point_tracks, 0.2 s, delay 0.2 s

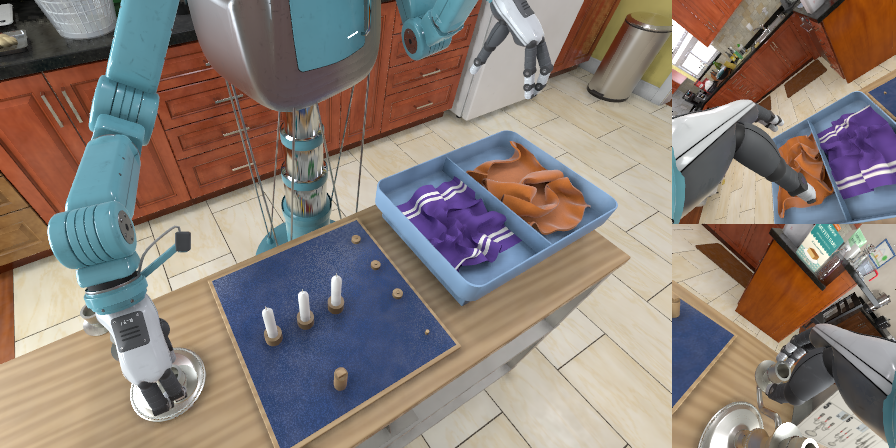R -229 209 516, -3 65 76, 37 71 -59, 36, tips 15 21 124, 24 73 125, 6 72 125. L 311 -270 693, -2 66 75, -69 -55 46, 96, tips 15 12 123, 21 -106 124, 4 -106 125. Base. Camera 713, 2 -66 -75
0: (138.1, 337.8, 0.425)
1: (168.1, 354.7, 0.533)
2: (172.6, 393.5, 0.499)
3: (0.015, 0.021, 0.124)
4: (0.024, 0.073, 0.125)
5: (0.006, 0.072, 0.125)
10: (527.6, 8.0, 0.603)
11: (474.3, 67.1, 0.720)
12: (530.5, 90.2, 0.667)
13: (0.015, 0.012, 0.123)
14: (0.021, -0.106, 0.124)
15: (0.004, -0.106, 0.125)
base: (0.000, 0.000, 0.000)

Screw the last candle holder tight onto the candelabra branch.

0: (134.8, 337.8, 0.423)
1: (161.2, 370.6, 0.517)
2: (176.6, 377.8, 0.511)
3: (0.017, 0.047, 0.117)
4: (0.023, 0.060, 0.122)
5: (0.006, 0.059, 0.121)
10: (527.7, 8.0, 0.603)
11: (474.5, 67.2, 0.720)
12: (530.6, 90.2, 0.667)
